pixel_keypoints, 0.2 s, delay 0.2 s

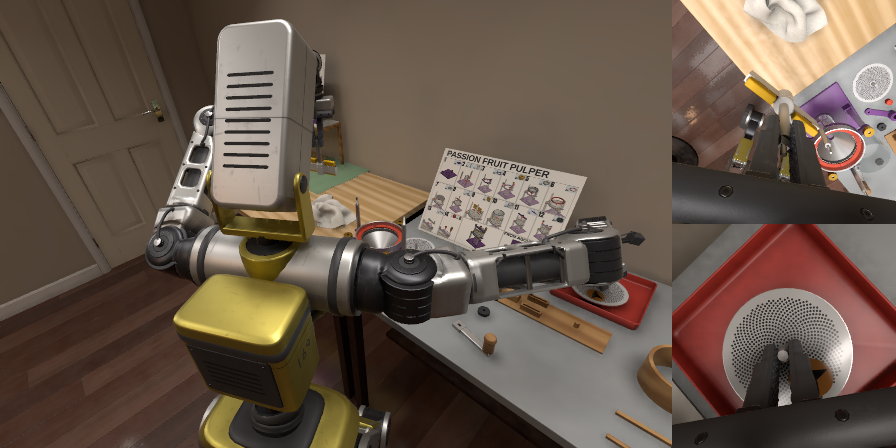R 692 156 876, 50 68 54, 22 51 -83, 11. L -53 -236 963, 10 84 54, 98 -1 -18, 11. Base. Camera 704, -10 -84 -54

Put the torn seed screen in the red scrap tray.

R755551508756589502762597513 L475312499484376501478377499 B500500500
